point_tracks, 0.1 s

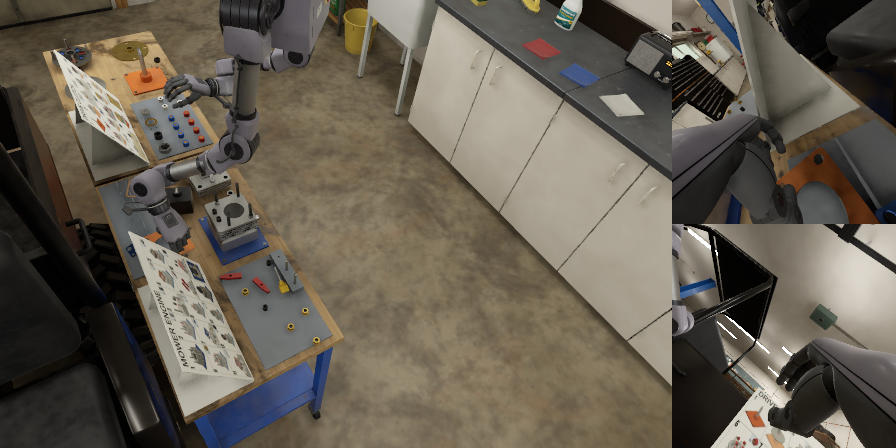R -561 -422 1593, -80 59 -13, -9 -34 -94, 30, tips 15 24 125, 22 69 125, 5 70 125, -13 69 122, -33 70 109. L -508 78 1448, -9 61 79, -67 -62 41, 26, tips 16 -18 108, 23 -75 109, 5 -43 74, -11 -40 66, -27 -38 60. Base. Camera 1256, 9 -61 -78
0: (201.3, 81.3, 1.610)
1: (175.2, 104.7, 1.617)
2: (169.1, 96.1, 1.570)
3: (0.015, 0.024, 0.125)
4: (0.022, 0.069, 0.125)
5: (0.005, 0.070, 0.125)
6: (-0.013, 0.069, 0.122)
7: (-0.033, 0.070, 0.109)
10: (165.3, 224.6, 1.354)
11: (168.9, 243.3, 1.458)
12: (176.6, 252.8, 1.439)
13: (0.016, -0.018, 0.108)
14: (0.023, -0.075, 0.109)
15: (0.005, -0.043, 0.074)
16: (-0.011, -0.040, 0.066)
17: (-0.027, -0.038, 0.060)
base: (0.000, 0.000, 0.000)

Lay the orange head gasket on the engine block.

0: (201.3, 81.3, 1.610)
1: (175.3, 104.6, 1.617)
2: (169.1, 96.1, 1.570)
4: (0.022, 0.069, 0.126)
5: (0.005, 0.069, 0.126)
6: (-0.013, 0.070, 0.122)
10: (166.5, 226.3, 1.363)
11: (170.1, 244.7, 1.467)
12: (177.7, 254.1, 1.448)
15: (0.005, -0.043, 0.073)
17: (-0.027, -0.038, 0.059)
